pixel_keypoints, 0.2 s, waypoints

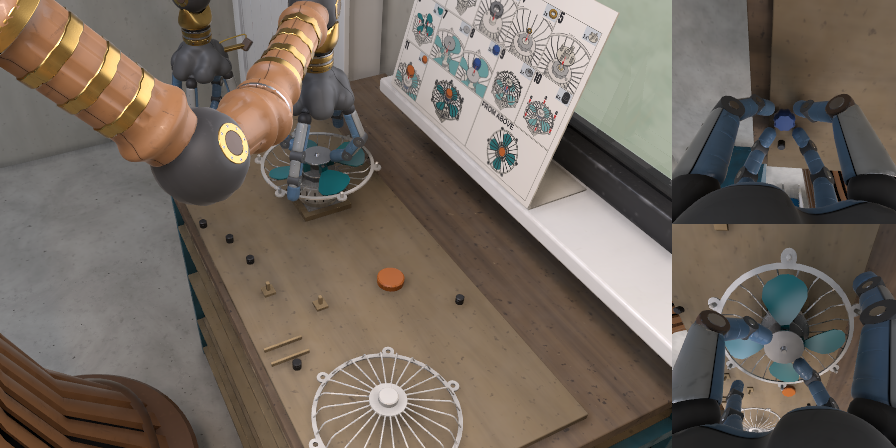R -34 -125 1217, 0 76 65, 95 21 -24, 49, tips 0 -35 164, 121 0 174, 0 34 164, -120 0 175. L -285 -243 1485, 0 76 66, 97 16 -18, 44, tips 0 32 179, 32 0 179, 0 -32 179, -32 0 179. Base. Camera 819, 0 -76 -65

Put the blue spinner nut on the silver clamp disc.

R479311501462393501500404500t500499502i501500500m500502503r500500500 L366264500382338501364335499t500488500i487500499m500513499r513500499 B500500500
